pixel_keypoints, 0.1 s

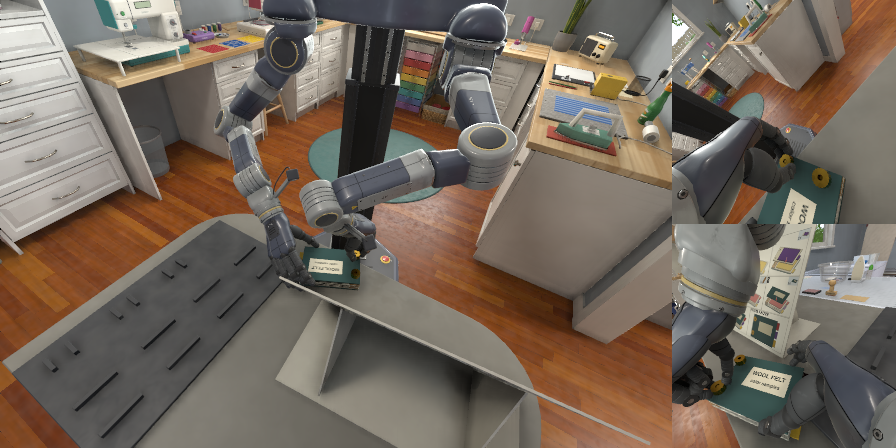R -56 88 719, 64 60 48, -2 63 -77, 96, tips 18 -9 123, 21 114 119, 4 97 125, -12 115 117, -28 112 97. L 51 73 739, -7 72 69, -73 43 -53, 12, tips 17 -34 123, 24 -59 124, 6 -62 125, -10 -43 56, -22 -42 51. Base. Camera 597, 7 -72 -69

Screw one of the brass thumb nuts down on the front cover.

R439509501478532495474580506t499504501i500500500m500498500r500500500 L526488501516546503523538499t499500500r500500500l500500500 B500500500
